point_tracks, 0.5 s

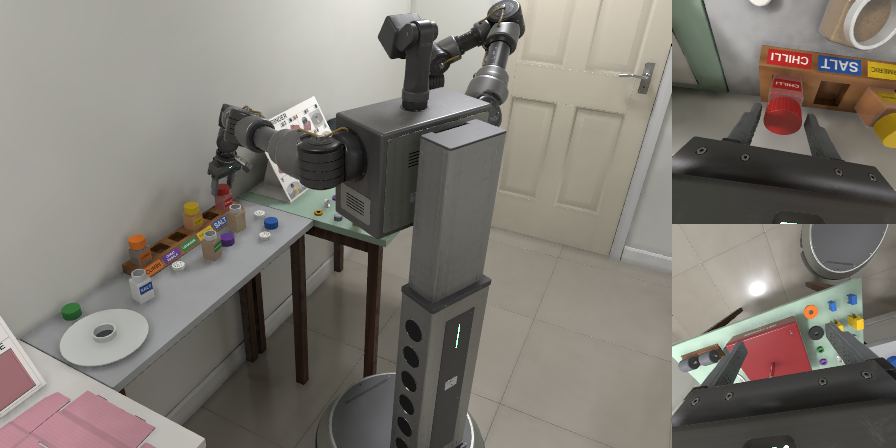R 298 -278 1918, -1 86 51, -59 41 -70, 110. L -394 -123 1963, -23 74 63, -59 41 -70, 60. Base. Camera 996, 0 -86 -51
0: (426.4, 106.5, 1.857)
1: (432.2, 135.1, 1.964)
2: (413.8, 146.8, 1.873)
10: (224.7, 159.4, 1.888)
11: (212.4, 191.9, 1.936)
12: (229.4, 183.4, 1.991)
base: (0.000, 0.000, 0.000)

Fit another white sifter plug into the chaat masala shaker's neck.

0: (426.4, 106.5, 1.857)
1: (432.3, 135.1, 1.963)
2: (413.8, 146.8, 1.872)
10: (226.7, 149.3, 1.870)
11: (215.1, 182.8, 1.917)
12: (232.5, 174.7, 1.972)
